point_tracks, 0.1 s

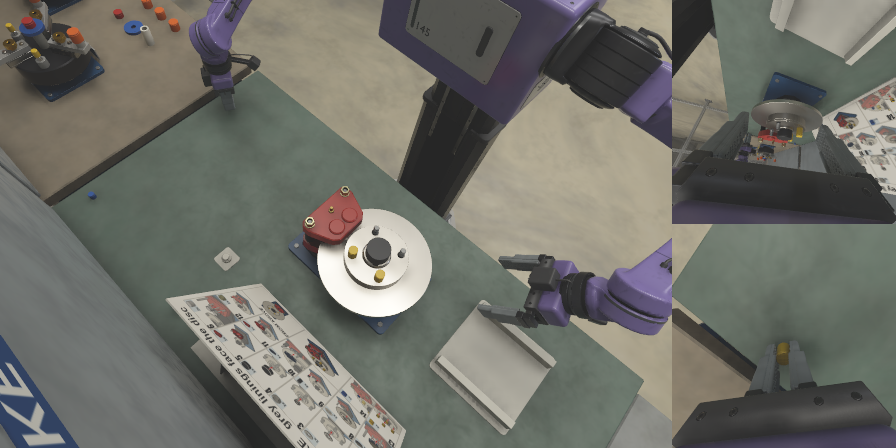R -291 -331 1113, -4 44 90, 25 87 -42, 18. L 287 111 728, -59 3 81, -51 76 -40, 94. Base. Camera 888, 5 -44 -90
0: (218.1, 66.2, 1.005)
1: (226.5, 95.6, 1.120)
2: (228.5, 106.1, 1.105)
10: (567.8, 292.6, 0.631)
11: (485.3, 312.7, 0.705)
12: (507.8, 259.8, 0.751)
base: (0.000, 0.000, 0.000)

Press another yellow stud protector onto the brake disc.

0: (218.0, 65.9, 1.004)
1: (226.9, 97.8, 1.116)
2: (227.9, 103.4, 1.108)
